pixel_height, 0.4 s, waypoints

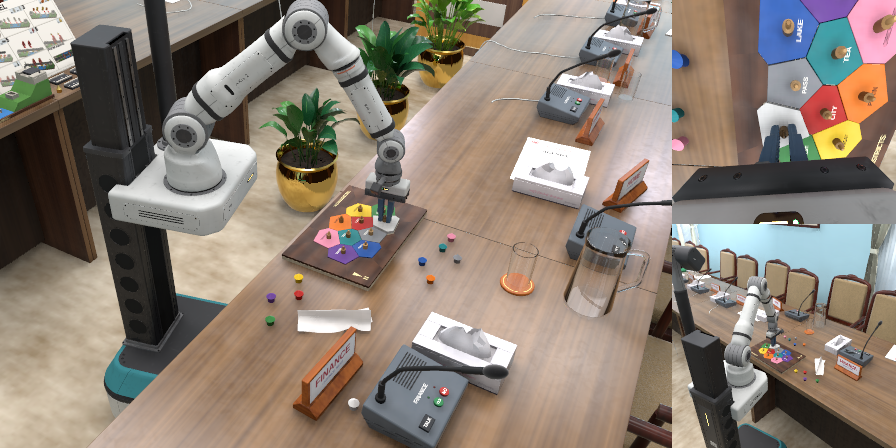R 166 1063 1481, 1 100 0, -94 0 34, 12. Base. Camera 1105, 2 59 81, 100 -3 0

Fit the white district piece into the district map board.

R384218035500500500488 B500500500
